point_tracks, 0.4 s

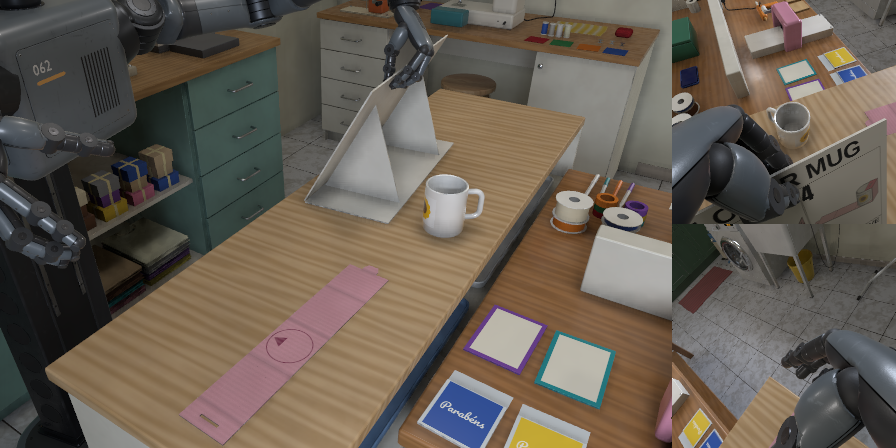R -250 -30 570, 81 36 47, -6 85 -53, 96, tips 17 -13 122, 29 106 124, 6 107 125, -18 107 121. L 110 -278 1104, -47 83 31, -80 -55 25, 0, tips 17 -39 123, 24 -54 125, 6 -52 123, -13 -50 121. Camera 616, 0 -84 -54
0: (-51.4, 141.6, 0.513)
1: (100.5, 147.4, 0.601)
2: (66.2, 242.8, 0.539)
3: (0.017, -0.013, 0.122)
4: (0.029, 0.106, 0.124)
5: (0.006, 0.107, 0.125)
6: (-0.018, 0.107, 0.121)
10: (424.1, 20.5, 1.067)
11: (387.7, 76.3, 1.107)
12: (396.3, 81.3, 1.102)
13: (0.017, -0.039, 0.123)
14: (0.024, -0.054, 0.125)
15: (0.006, -0.052, 0.123)
16: (-0.013, -0.050, 0.121)

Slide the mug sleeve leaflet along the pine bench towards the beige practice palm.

0: (-51.7, 141.5, 0.513)
1: (100.2, 147.3, 0.601)
2: (65.9, 242.7, 0.539)
10: (439.7, 12.3, 1.119)
11: (404.4, 65.8, 1.160)
12: (412.9, 70.7, 1.154)
13: (0.020, -0.058, 0.116)
14: (0.023, -0.040, 0.119)
15: (0.006, -0.049, 0.122)
16: (-0.013, -0.045, 0.119)
